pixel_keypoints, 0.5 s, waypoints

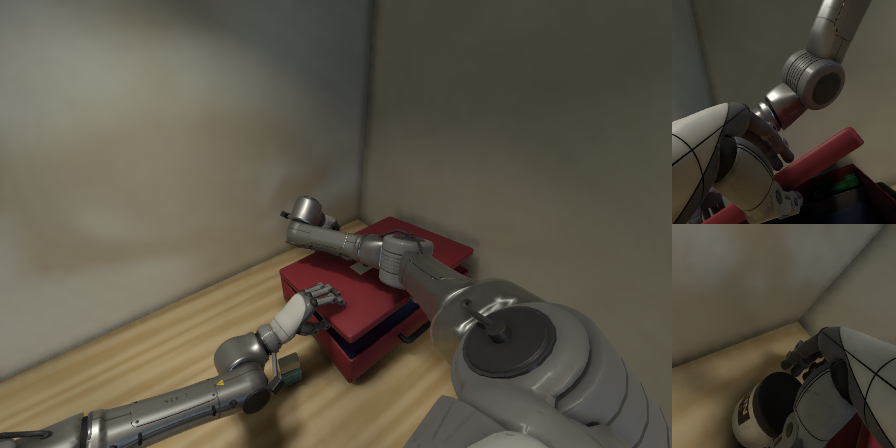R -47 66 1016, 1 80 60, 48 -52 70, 91, tips 10 -3 134, 25 105 136, 7 105 135, -11 105 131. L -2 205 668, 74 14 65, -30 94 14, 33, tips 14 -26 134, 25 -75 135, 7 -75 135, -11 -75 131. Base. Head -41 36. Camera 1526, 0 -81 -59

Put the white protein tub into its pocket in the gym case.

R485485500479538505493514495t502508500i500494500m500491500r500491500 L456633499495641499502615500t501495499 B500500500 E500500
